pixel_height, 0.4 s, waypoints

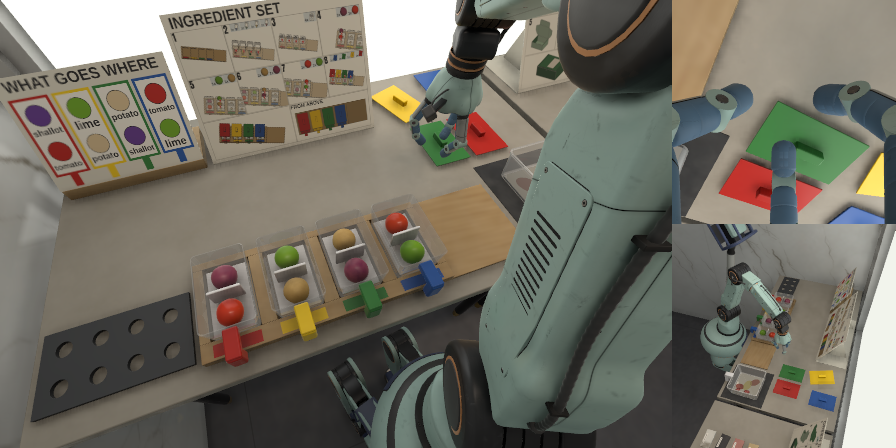R 208 424 474, 0 100 -1, -33 1 94, 43, tips 0 -31 146, 26 15 146, -24 14 146. Base. Head -29 57. Camera 528, 0 84 54, 100 0 0

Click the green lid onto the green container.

R448118091501500500493t500503500i498499500m502499500
